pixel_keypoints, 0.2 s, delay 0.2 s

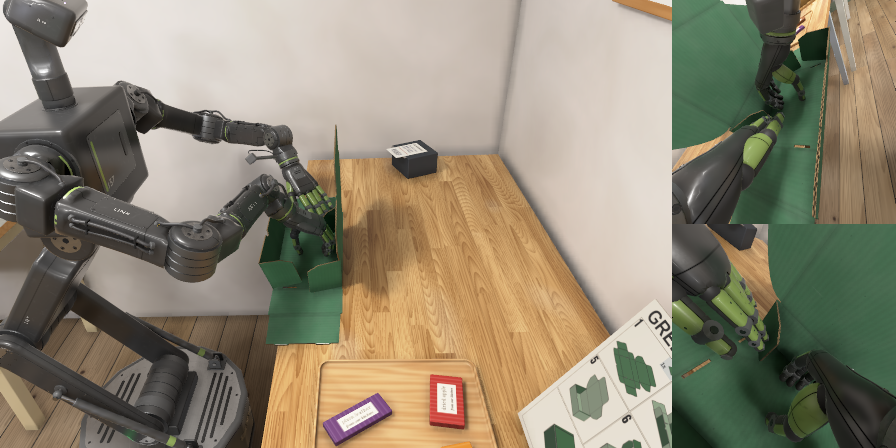R -61 64 1234, 5 84 55, 98 -14 13, 47, tips 17 15 124, 21 78 126, 4 77 125, -13 79 121, -27 80 109. L -102 -31 1363, 5 84 54, -60 -41 69, 29, tips 55 -104 74, 27 -143 97, 4 -153 103, -17 -142 101, -40 -123 85. Base. Camera 1543, -5 -84 -55

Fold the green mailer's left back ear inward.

R472479501461540500489535501t497501500i500501501m500500501r500500500l500500500 L460419514459467516468479511i500500500m501498498r499497496l499500500 B500500500
